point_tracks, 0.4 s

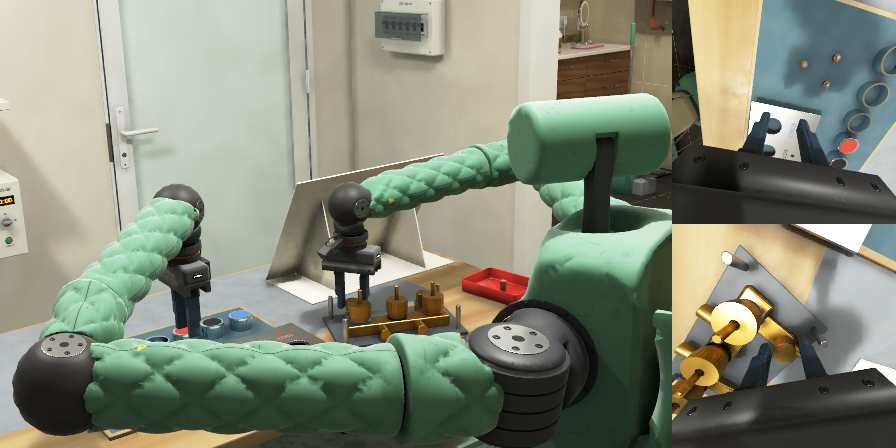R 34 161 1841, 3 96 29, -92 -8 37, 38. L -256 175 1569, 4 96 29, -58 -22 79, 38. Camera 737, -3 -96 -29
0: (350.1, 246.0, 1.806)
1: (365.0, 303.8, 1.830)
2: (338.5, 300.5, 1.851)
10: (180.8, 258.9, 1.534)
11: (179.4, 319.5, 1.592)
12: (194.3, 329.6, 1.546)

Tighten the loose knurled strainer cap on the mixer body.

0: (350.2, 246.0, 1.805)
1: (364.7, 299.6, 1.851)
2: (338.8, 304.7, 1.829)
10: (180.9, 259.1, 1.534)
11: (179.5, 319.7, 1.592)
12: (194.4, 329.9, 1.546)
